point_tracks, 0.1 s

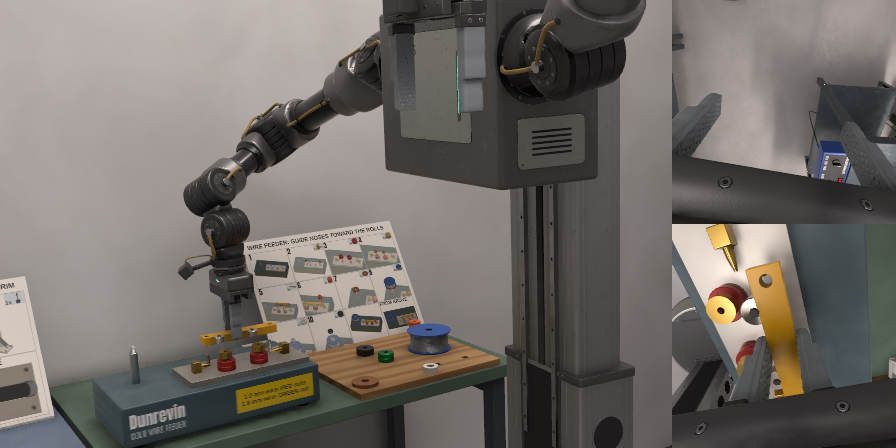R -205 213 1799, 5 98 17, -47 -12 87, 23. L 94 -118 851, 5 98 17, 41 13 -90, 110. Base. Camera 1417, -5 -98 -17
0: (227.9, 271.3, 1.778)
1: (236.5, 332.5, 1.780)
2: (228.4, 327.5, 1.818)
10: (430.4, -34.0, 0.830)
11: (472.6, 98.0, 0.792)
12: (401.9, 97.0, 0.909)
base: (0.000, 0.000, 0.000)

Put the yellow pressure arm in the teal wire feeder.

0: (226.6, 274.4, 1.775)
1: (233.1, 334.3, 1.787)
2: (229.1, 332.0, 1.804)
10: (431.1, -34.3, 0.831)
11: (473.3, 97.6, 0.792)
12: (402.6, 96.6, 0.910)
